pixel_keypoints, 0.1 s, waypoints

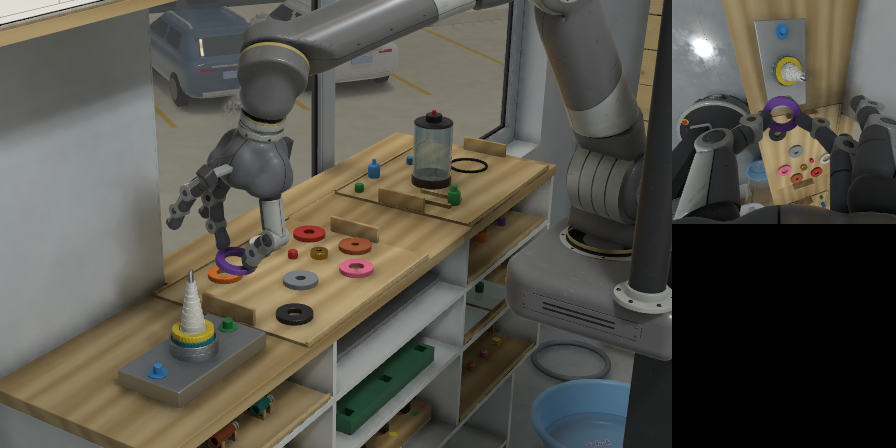R -135 28 1517, -21 83 51, -73 -48 49, 32, tips 0 -28 176, 30 95 176, 0 27 179, -30 94 176. Base. Camera 812, 1 -92 -39

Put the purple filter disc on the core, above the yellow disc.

R397422487392545490374524485t500509497i500500500m500483495r500500500 B500500500
